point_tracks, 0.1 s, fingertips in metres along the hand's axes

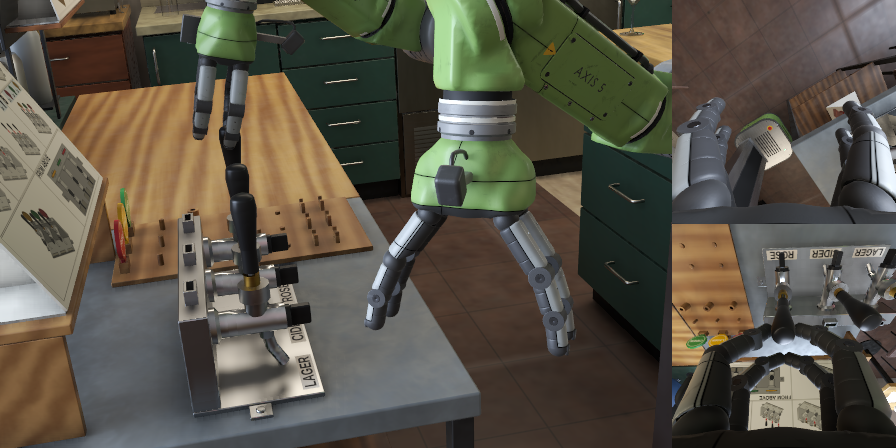R -148 -112 1000, -17 93 32, 18 35 -92, 21, tips 19 -19 146, 18 18 146, -18 6 142, -18 -6 142. L 108 78 667, 0 98 21, -92 -9 38, 126, tips 18 74 147, 18 -74 147, -18 -74 147, -18 74 147. Base. Camera 501, -7 -92 -38
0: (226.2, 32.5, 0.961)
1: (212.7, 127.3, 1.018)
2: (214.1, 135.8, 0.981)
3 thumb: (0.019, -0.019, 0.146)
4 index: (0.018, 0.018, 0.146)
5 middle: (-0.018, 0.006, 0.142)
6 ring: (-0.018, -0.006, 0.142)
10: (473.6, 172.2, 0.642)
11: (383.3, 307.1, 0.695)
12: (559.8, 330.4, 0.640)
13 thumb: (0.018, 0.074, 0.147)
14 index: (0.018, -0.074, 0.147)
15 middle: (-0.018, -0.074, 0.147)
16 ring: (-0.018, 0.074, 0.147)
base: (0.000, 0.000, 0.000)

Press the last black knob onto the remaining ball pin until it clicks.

0: (226.3, 32.2, 0.960)
1: (212.9, 128.6, 1.011)
2: (213.8, 133.8, 0.987)
3 thumb: (0.019, -0.004, 0.140)
4 index: (0.018, -0.002, 0.138)
5 middle: (-0.018, -0.001, 0.139)
6 ring: (-0.018, 0.002, 0.139)
10: (474.0, 172.1, 0.642)
11: (383.5, 307.0, 0.695)
12: (560.1, 330.5, 0.639)
